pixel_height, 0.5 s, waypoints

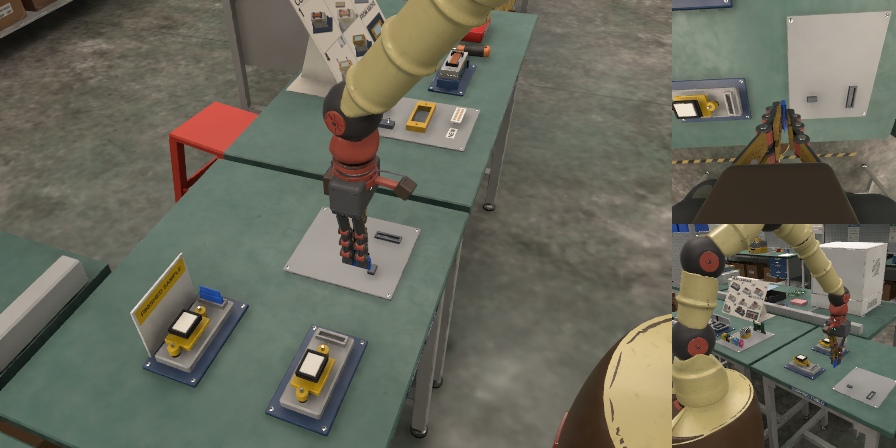R 7 674 670, 1 100 1, 38 -1 92, 7. Camera 792, -3 67 74, 100 4 0

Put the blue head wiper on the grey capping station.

R336295106499500500493
